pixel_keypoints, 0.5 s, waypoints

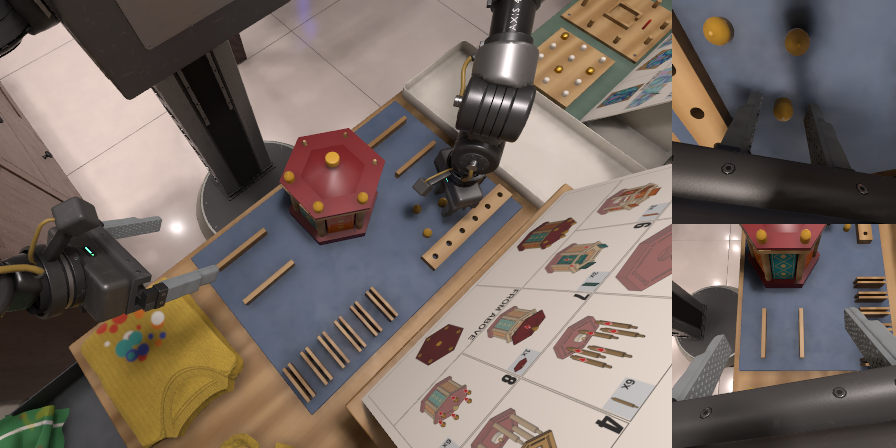R -203 32 457, 51 -15 85, 77 51 -37, 109. L 225 -49 746, 1 36 93, -21 -91 36, 42. Base. Camera 703, -1 -36 -93

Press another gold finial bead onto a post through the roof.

L624421500604458490607471510 B500500500
